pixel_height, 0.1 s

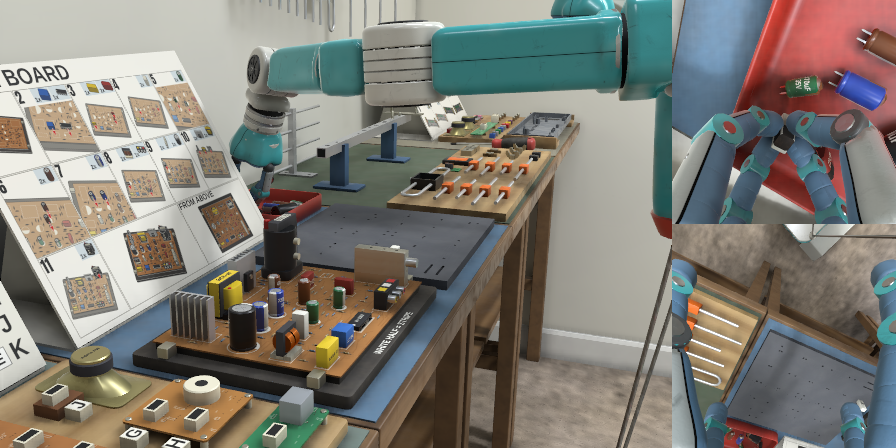R 347 86 1098, 0 100 0, -64 0 -77, 126, tips 0 -73 123, 72 0 123, 0 72 123, -72 0 123. L -146 284 1150, -28 94 20, 69 5 72, 10, tips 0 12 122, 10 0 123, 0 -12 123, -10 0 122. Base. Camera 296, 0 27 96, 100 0 0

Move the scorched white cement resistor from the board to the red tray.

R576073211500500500500 L243199011500500500504t500503500i502500500m500498500r497500500 B500500500
